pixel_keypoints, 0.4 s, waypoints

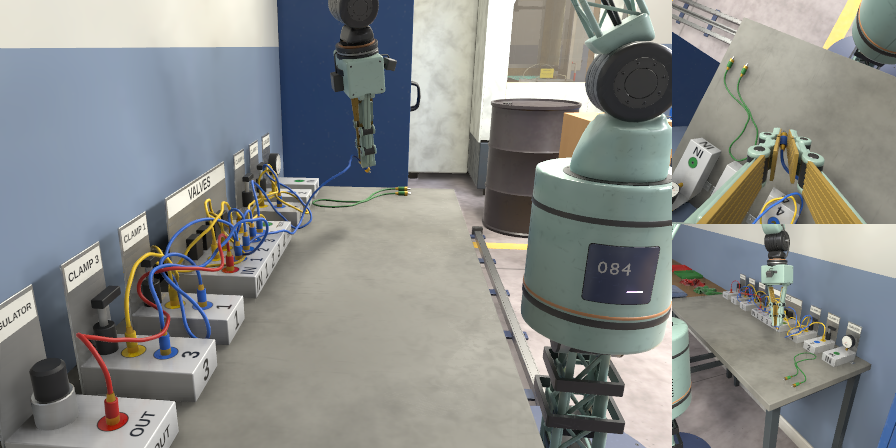R 71 -161 1280, 11 84 53, 23 50 -84, 12. Camera 1249, -1 -95 -31

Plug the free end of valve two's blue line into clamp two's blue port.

R522317531513387521514392528
